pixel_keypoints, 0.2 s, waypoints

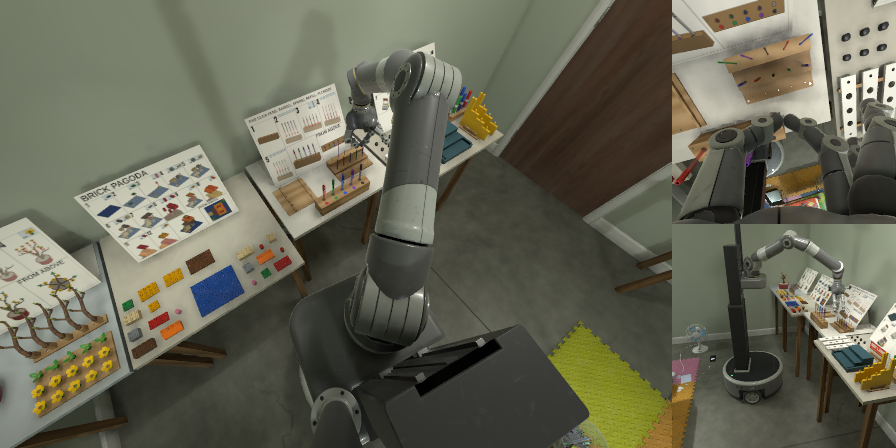R 96 -330 1052, 5 42 91, 95 -29 8, 0, tips 0 -13 175, 30 105 171, 0 9 178, -30 106 171. Base. Head -25 60. Camera 1706, 0 -50 -87

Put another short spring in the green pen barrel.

R517347468515383471520381471t500503499i500500500m500496498r500500500
